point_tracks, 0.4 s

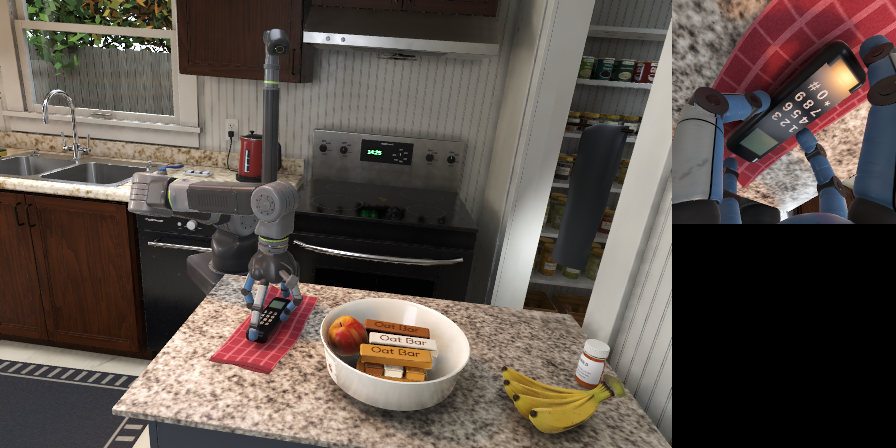R -140 191 948, -8 95 31, -97 -15 21, 42, tips 0 -29 146, 90 0 145, 0 29 145, -94 0 144. Camera 1444, 7 -94 -32
0: (271.8, 260.5, 0.910)
1: (283.5, 314.5, 0.941)
2: (256.5, 308.9, 0.954)
3: (0.000, -0.029, 0.146)
4: (0.090, 0.000, 0.145)
5: (0.000, 0.029, 0.145)
6: (-0.094, 0.000, 0.144)

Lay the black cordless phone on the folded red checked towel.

0: (271.9, 260.8, 0.910)
1: (284.9, 314.9, 0.941)
2: (255.4, 308.9, 0.955)
3: (0.000, -0.032, 0.146)
4: (0.089, 0.000, 0.145)
5: (0.000, 0.033, 0.146)
